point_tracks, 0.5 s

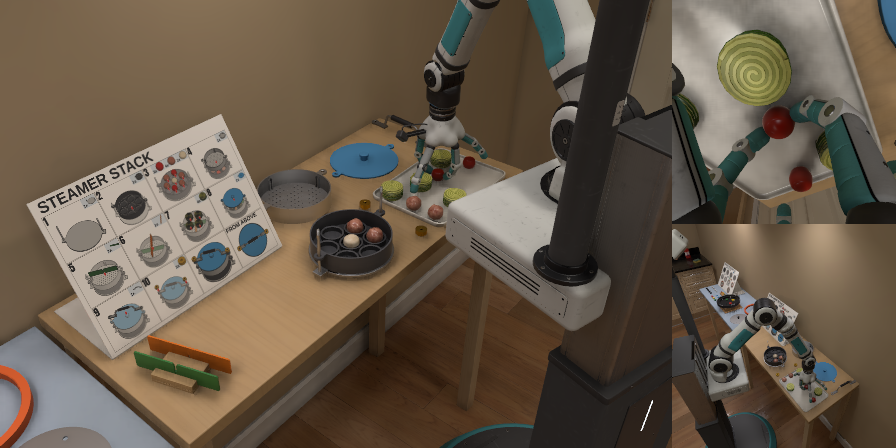R 248 -130 1641, 6 78 63, 59 -53 61, 158, tips 0 -119 127, 21 -7 147, 67 93 131, -67 93 131, -22 -6 147. Base. Camera 1763, -2 -81 -58
0: (440.7, 125.3, 1.566)
1: (419.6, 187.4, 1.587)
2: (456.7, 151.3, 1.695)
3: (0.000, -0.119, 0.127)
4: (0.021, -0.007, 0.147)
5: (0.067, 0.093, 0.131)
6: (-0.067, 0.093, 0.131)
7: (-0.022, -0.006, 0.147)
base: (0.000, 0.000, 0.000)

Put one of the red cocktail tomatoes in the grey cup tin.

0: (440.8, 125.4, 1.566)
1: (419.6, 187.5, 1.587)
2: (456.7, 151.4, 1.695)
4: (0.010, -0.004, 0.142)
5: (0.069, 0.094, 0.129)
6: (-0.069, 0.094, 0.130)
7: (-0.011, -0.005, 0.144)
